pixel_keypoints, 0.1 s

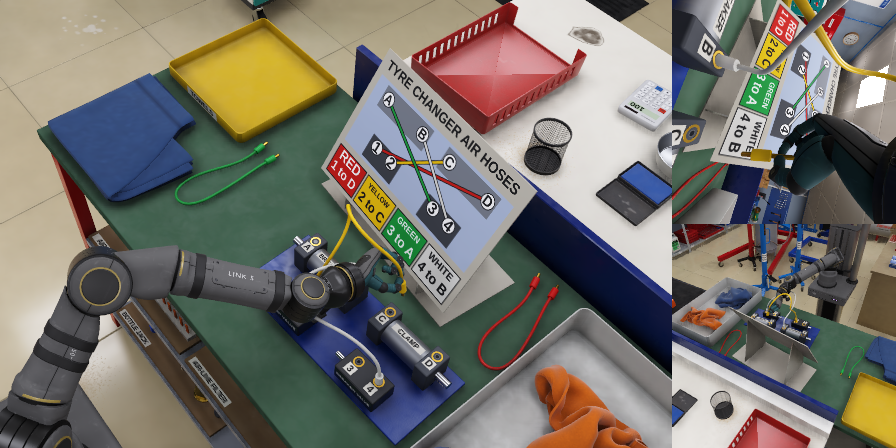R 120 93 1377, 85 35 40, 16 -88 44, 0, tips 15 31 91, 16 45 93, 6 38 54. Base. Camera 1315, 4 -61 -80

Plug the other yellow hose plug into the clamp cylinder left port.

R506558511561600511564584511t500506497i500494497m500500501 B500500500
